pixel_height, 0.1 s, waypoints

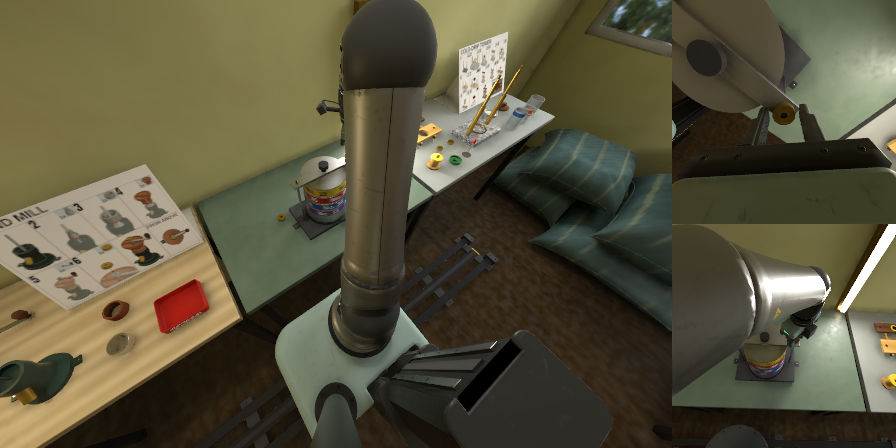R 44 497 595, 0 100 0, 16 0 99, 40. Camera 731, 0 84 54, 100 0 0

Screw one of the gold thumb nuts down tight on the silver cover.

R348153234500466500461
